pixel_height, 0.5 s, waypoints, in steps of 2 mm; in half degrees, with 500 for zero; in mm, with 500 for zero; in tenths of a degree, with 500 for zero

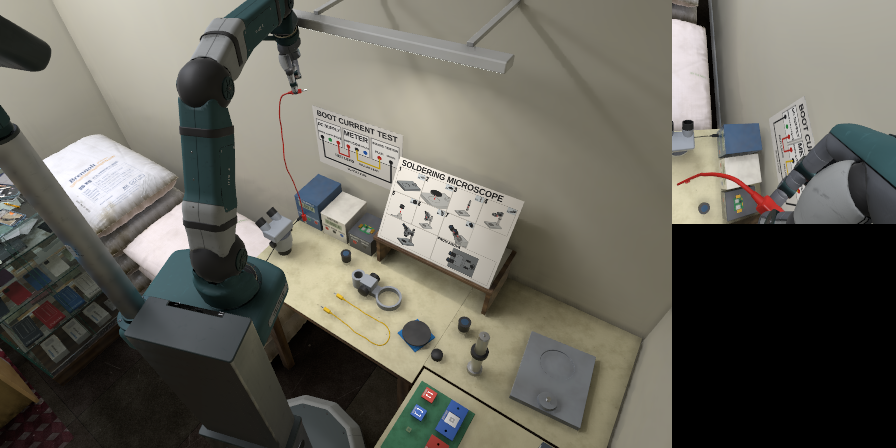R -167 594 1092, 11 92 -38, -2 38 92, 0, tips 16 35 124, 16 57 126, 7 45 62. Base. Camera 2156, -7 72 69, 100 9 0

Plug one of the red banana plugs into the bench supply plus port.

R294087781500500500499t502520493i504479491m500500500 B500500500
